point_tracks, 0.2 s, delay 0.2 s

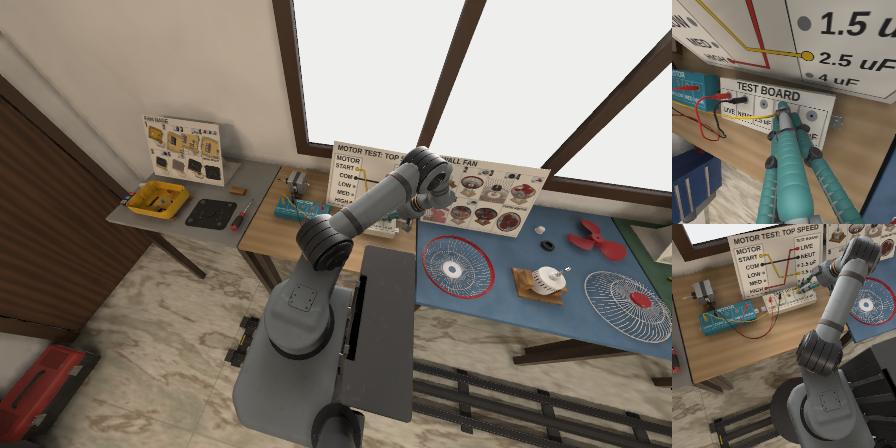R 206 -30 986, -45 22 87, 78 -38 50, 17. Base. Head -77 54. Camera 853, 0 -58 -81
0: (400.8, 208.7, 0.882)
1: (378.8, 217.7, 0.977)
2: (384.5, 214.6, 0.995)
base: (0.000, 0.000, 0.000)
head: (-1.350, 0.949)

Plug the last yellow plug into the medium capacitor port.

0: (401.1, 208.4, 0.879)
1: (378.4, 217.9, 0.972)
2: (385.4, 214.1, 0.994)
